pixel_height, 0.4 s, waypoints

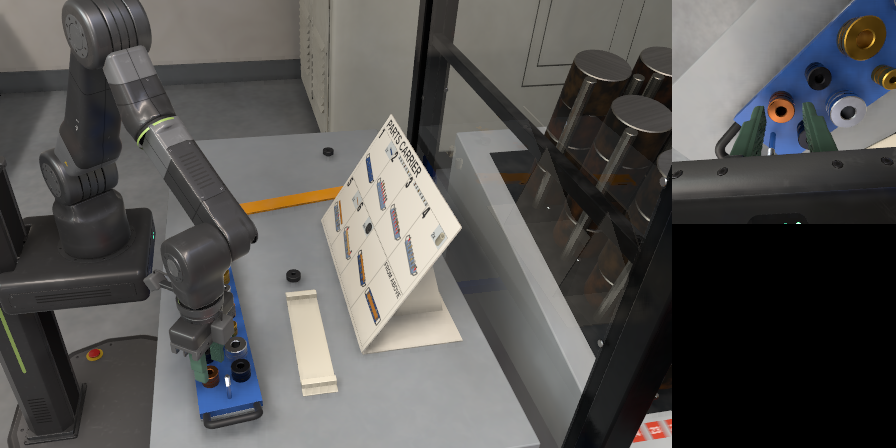R -189 763 675, 0 100 0, 38 0 92, 37. Base. Camera 824, 1 58 82, 100 -2 0

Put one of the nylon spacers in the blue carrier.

R221314097500489500500
